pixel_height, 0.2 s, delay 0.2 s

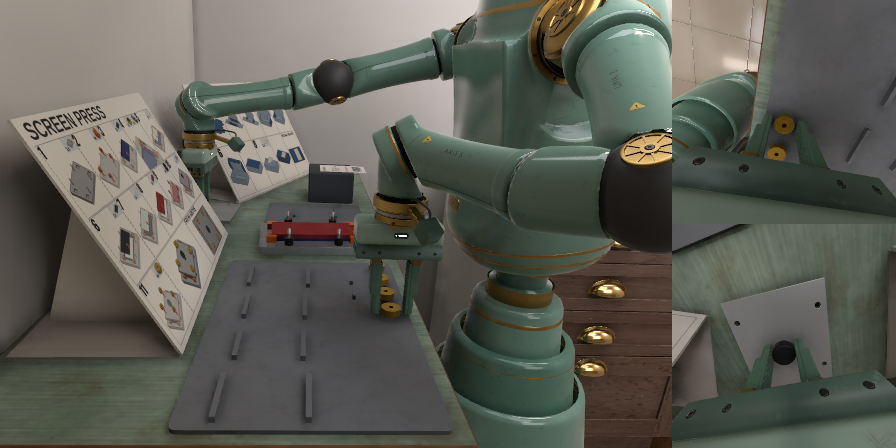R -278 305 1052, 0 100 0, -1 0 -100, 29. L 91 310 614, 0 100 0, -100 0 -5, 34. Base. Camera 334, 2 31 95, 100 -5 0

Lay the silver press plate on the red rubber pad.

R204188056500500500493 L390302023 B500500500
